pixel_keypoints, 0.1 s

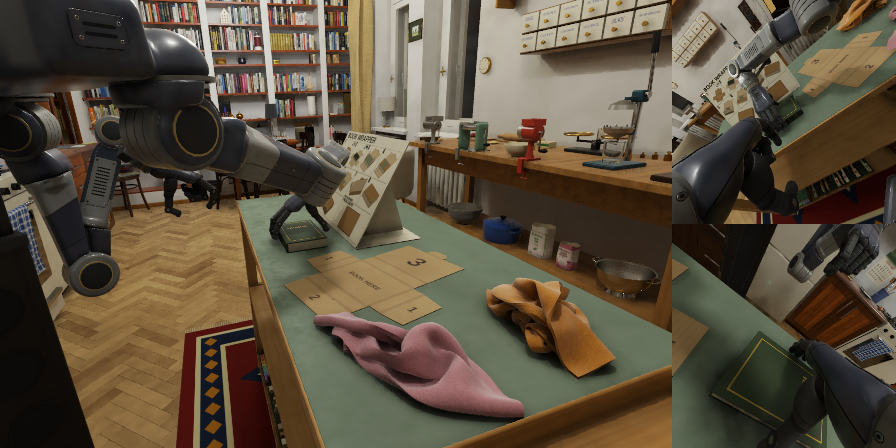R -97 29 1035, 4 95 31, -95 13 -30, 96, tips 15 -26 115, 21 119 115, 4 121 117, -12 121 113, -28 116 93. L -339 -30 891, 15 92 36, -92 26 -29, 37, tips 14 -11 113, 15 -83 114, 7 -44 74, -10 -40 66, -21 -39 59. Base. Camera 368, -4 -95 -32

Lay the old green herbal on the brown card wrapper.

R461452500484510500444519500t500500499m500501500r500500500l500501500 L344407500344486499373476501t500501500m500500500r500500501l500500500 B500500500
